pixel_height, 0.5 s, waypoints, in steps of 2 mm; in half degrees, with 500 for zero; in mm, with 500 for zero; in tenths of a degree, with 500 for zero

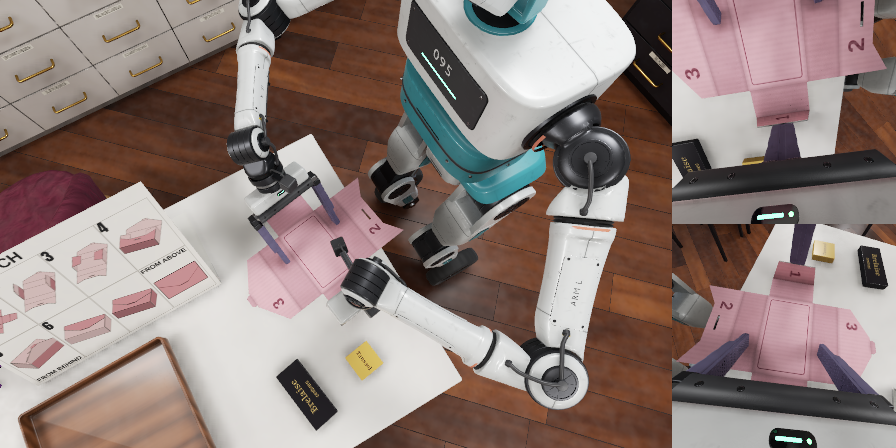R -89 935 259, 37 82 -45, -78 0 -63, 128. L 18 940 120, -2 100 1, 79 0 61, 0. Base. Camera 1793, -3 95 30, 100 3 0

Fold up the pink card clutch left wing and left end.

R309237426501499500501 L357298432500500499500 B500500500
